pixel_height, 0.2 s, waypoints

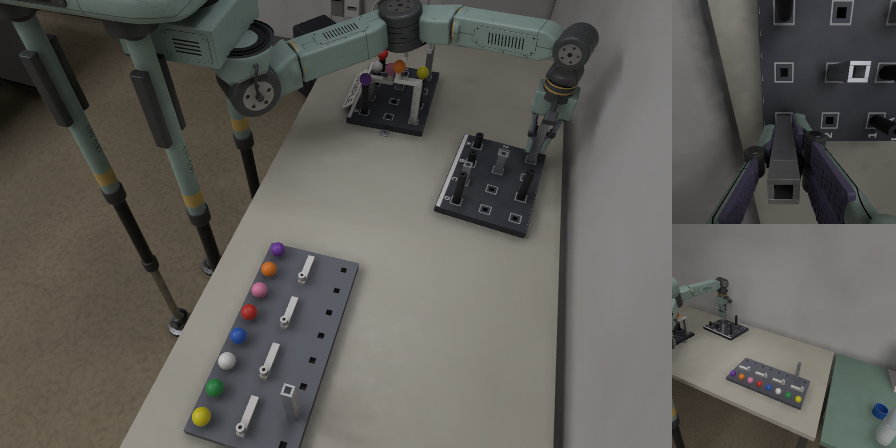R 453 799 880, 0 100 0, -92 0 40, 17. Base. Camera 876, -1 78 63, 100 1 0

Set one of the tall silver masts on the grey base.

R537143071500500500483 B500501500
